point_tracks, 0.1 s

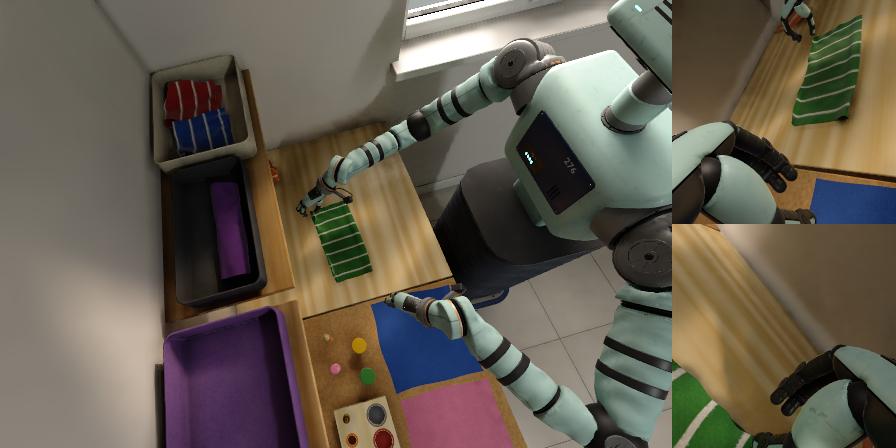R -86 -42 1022, -9 45 89, -92 30 -24, 26, tips 13 20 104, 18 59 106, 3 59 106. L 177 218 803, 7 40 92, 91 35 -22, 26, tips 13 -20 104, 18 -59 105, 3 -59 105. Base. Camera 955, -7 -40 -92
0: (310.3, 191.7, 0.916)
1: (316.1, 208.8, 1.028)
2: (303.3, 212.7, 1.017)
3: (0.013, 0.020, 0.104)
4: (0.018, 0.059, 0.106)
5: (0.003, 0.059, 0.106)
10: (408.0, 296.6, 0.693)
11: (409.3, 307.9, 0.798)
12: (392.7, 300.9, 0.808)
13: (0.013, -0.020, 0.104)
14: (0.018, -0.059, 0.105)
15: (0.003, -0.059, 0.105)
base: (0.000, 0.000, 0.000)

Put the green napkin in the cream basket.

0: (312.4, 192.4, 0.904)
1: (318.6, 209.3, 1.017)
2: (306.3, 214.8, 1.004)
5: (0.004, 0.059, 0.105)
10: (408.1, 296.5, 0.693)
11: (409.4, 307.8, 0.798)
12: (392.7, 300.7, 0.808)
13: (0.013, -0.020, 0.105)
15: (0.003, -0.058, 0.106)
